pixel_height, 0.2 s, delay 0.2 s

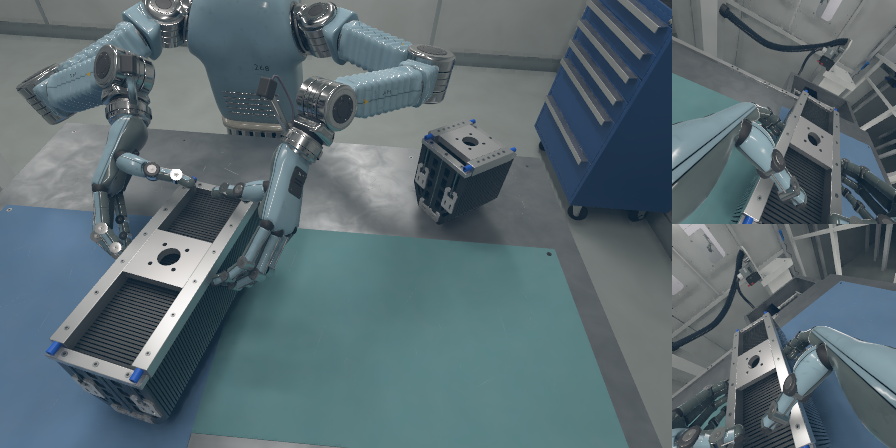R -250 450 437, 84 42 -35, -51 40 -76, 108, tips 16 23 126, 21 159 126, 5 156 127, -11 156 122, -28 156 103. L -152 451 406, -88 46 7, -13 -38 92, 108, tips 16 -23 126, 21 -159 126, 5 -157 127, -11 -156 122, -28 -156 103. Camera 622, 2 72 69, 100 -3 0

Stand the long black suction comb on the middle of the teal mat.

R165205194493490497495t500500500i508479508m503493502l500500500 L203218194495510506496t500500500i507521507m504509502
